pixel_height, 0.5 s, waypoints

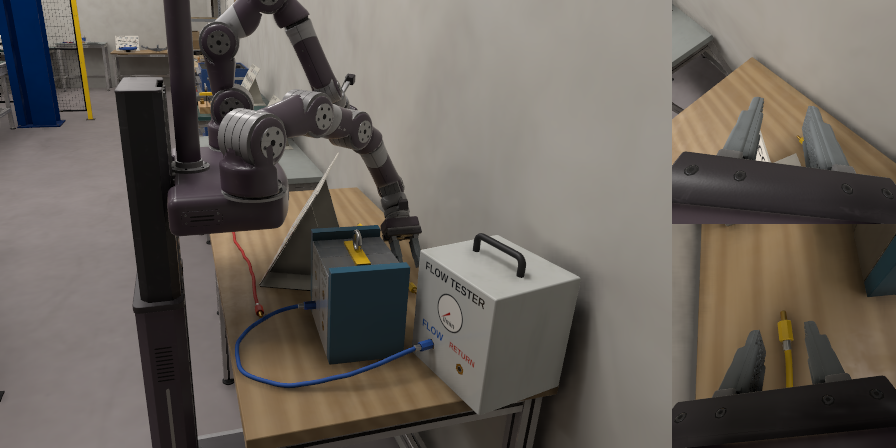R 205 607 1270, 20 71 -67, -96 -1 -29, 42. L 53 316 1595, 32 55 77, 79 30 -54, 42. Base. Camera 674, 1 37 93, 100 -2 0

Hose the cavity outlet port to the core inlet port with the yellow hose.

R407263062501500500500 L351125358500500499500 B500500500
